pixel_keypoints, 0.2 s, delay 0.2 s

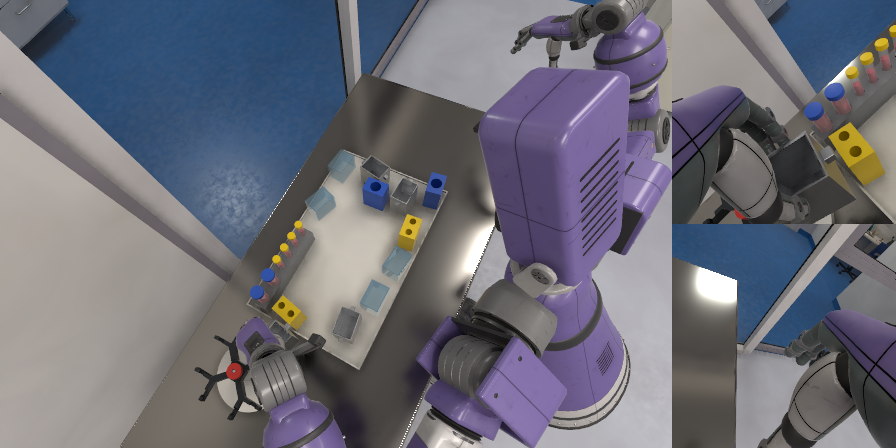R 487 -400 943, 11 40 91, -56 -73 39, 96, tips 15 -12 123, 21 106 124, 4 106 125, -12 107 122. L -133 243 797, 11 40 91, 73 59 -34, 44, tips 15 -17 124, 24 -76 125, 6 -76 125, -10 -43 56. Base. Camera 1030, -11 -40 -91

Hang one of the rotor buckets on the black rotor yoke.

R715192500714277500678237500t500500500m500500500r500500500 L392732463424745472404727463t502471492i499516497m499515496r500500500 B500500500
